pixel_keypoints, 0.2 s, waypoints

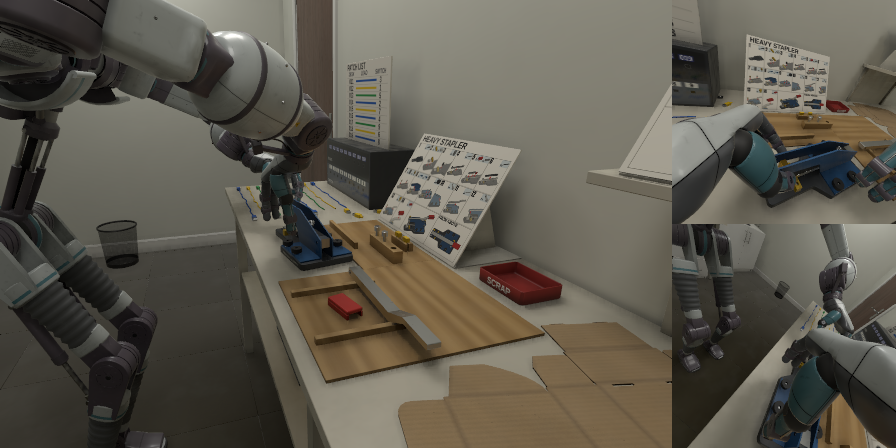R -126 -10 960, 3 95 31, -47 -26 84, 105, tips 22 -3 153, 34 121 155, 9 124 154. L -137 -67 1164, 21 88 -43, -95 9 -29, 17, tips 21 -32 153, 23 -84 155, 9 -55 93. Camera 385, 0 -96 -30

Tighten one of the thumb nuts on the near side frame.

R442417503457504513437487493t500511500i500490500m500489500 L443410500t500500500i500500500m500500500
